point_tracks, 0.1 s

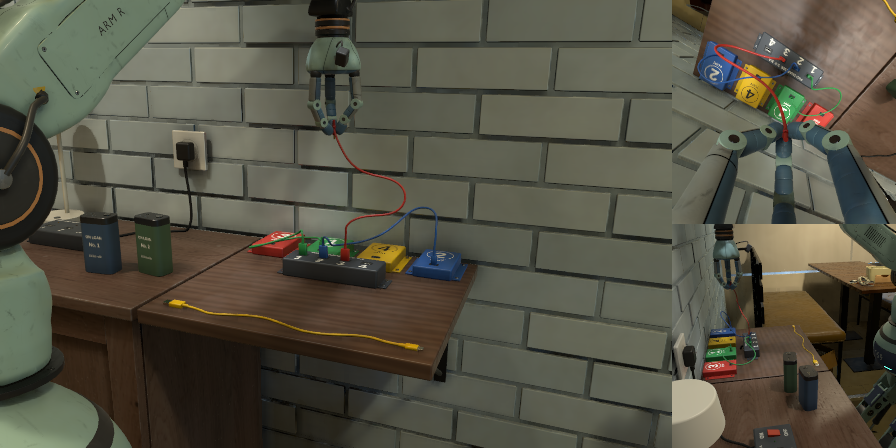R -3 -172 1021, 2 97 25, -94 -7 34, 2, tips 0 -9 146, 9 7 147, -7 4 146. Base. Camera 1159, 1 -97 -26
0: (332.0, 54.5, 0.991)
1: (339.2, 125.5, 1.017)
2: (327.4, 125.4, 1.024)
3: (0.000, -0.009, 0.146)
4: (0.009, 0.007, 0.147)
5: (-0.007, 0.004, 0.146)
base: (0.000, 0.000, 0.000)

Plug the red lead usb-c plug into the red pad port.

0: (322.8, 60.2, 1.003)
1: (330.4, 130.2, 1.031)
2: (319.4, 130.2, 1.035)
3: (0.000, -0.003, 0.144)
4: (0.001, 0.000, 0.142)
5: (0.001, -0.001, 0.141)
